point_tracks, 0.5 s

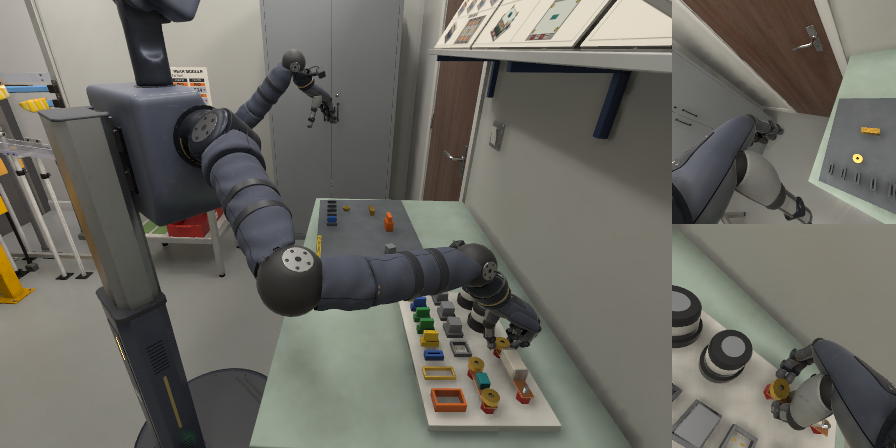R 331 233 687, -1 89 45, 100 -2 7, 28, tips 11 25 124, 22 68 126, 6 67 125, -10 42 56, -22 41 51. L -49 -359 1219, 0 89 45, -69 33 -65, 96, tips 15 12 123, 21 -106 124, 4 -106 125, -13 -107 122, -28 -104 102. Base. Camera 572, 0 -89 -45
0: (516.2, 291.7, 0.633)
1: (489.7, 340.6, 0.686)
2: (512.9, 339.4, 0.689)
3: (0.011, 0.025, 0.124)
4: (0.022, 0.068, 0.126)
5: (0.006, 0.067, 0.125)
6: (-0.010, 0.042, 0.056)
7: (-0.022, 0.041, 0.051)
10: (320.7, 84.9, 1.165)
11: (309.1, 123.6, 1.182)
12: (332.6, 119.2, 1.257)
13: (0.015, 0.012, 0.123)
14: (0.021, -0.106, 0.124)
15: (0.004, -0.106, 0.125)
16: (-0.013, -0.107, 0.122)
17: (-0.028, -0.104, 0.102)
base: (0.000, 0.000, 0.000)

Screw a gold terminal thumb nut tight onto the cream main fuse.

0: (516.6, 291.9, 0.632)
1: (494.2, 345.7, 0.674)
2: (509.6, 334.6, 0.700)
3: (0.015, 0.023, 0.124)
4: (0.023, 0.070, 0.126)
5: (0.006, 0.071, 0.125)
6: (-0.010, 0.041, 0.063)
7: (-0.021, 0.039, 0.058)
10: (320.6, 84.9, 1.165)
11: (309.1, 123.7, 1.181)
12: (332.6, 119.1, 1.257)
